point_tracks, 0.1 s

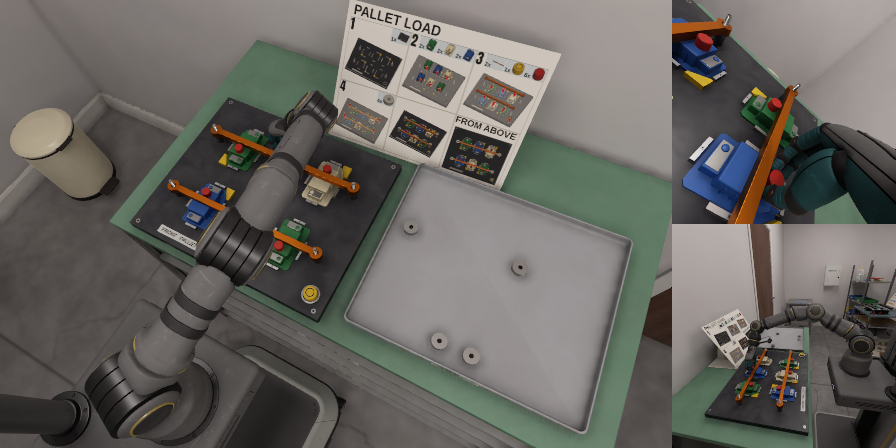R -112 -164 985, 7 44 90, -77 -54 33, 14, tips 12 26 104, 20 52 105, 6 53 105. Base. Camera 869, -7 -44 -90
0: (274.7, 114.6, 0.878)
1: (290.7, 153.7, 0.980)
2: (279.5, 146.2, 0.991)
3: (0.012, 0.026, 0.104)
4: (0.020, 0.052, 0.105)
5: (0.006, 0.053, 0.105)
base: (0.000, 0.000, 0.000)

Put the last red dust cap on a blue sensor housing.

0: (274.0, 109.0, 0.859)
1: (290.9, 149.8, 0.961)
2: (278.6, 141.5, 0.973)
3: (0.012, 0.024, 0.104)
4: (0.019, 0.054, 0.105)
5: (0.006, 0.055, 0.105)
